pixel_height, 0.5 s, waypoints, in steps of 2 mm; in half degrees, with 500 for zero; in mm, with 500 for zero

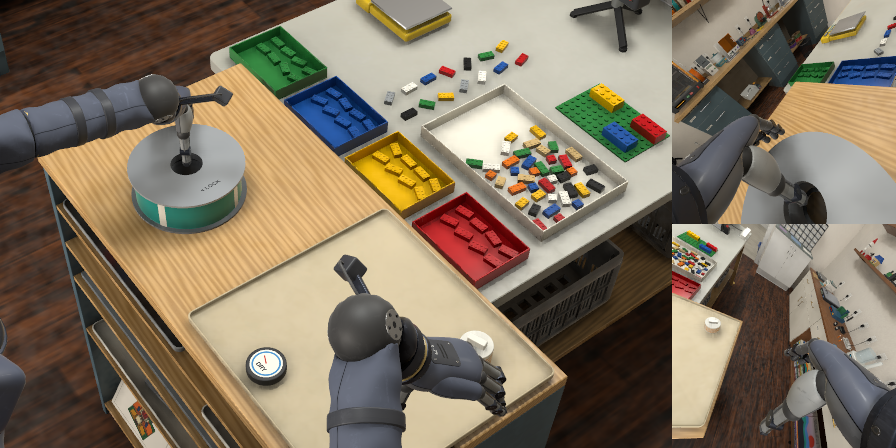R 145 1052 683, 0 100 0, 95 0 30, 96, tips 15 -12 123, 21 106 124, 4 106 125, -13 107 122, -28 104 102. L -227 1286 1369, 8 99 6, 8 6 -100, 92, tips 15 7 124, 21 -100 126, 4 -100 125, -13 -100 121, -27 -97 106. Camera 2218, 2 74 67, 100 -3 0

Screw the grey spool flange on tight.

R438400583 L166141466500434500501t500501500r500500500l499497498
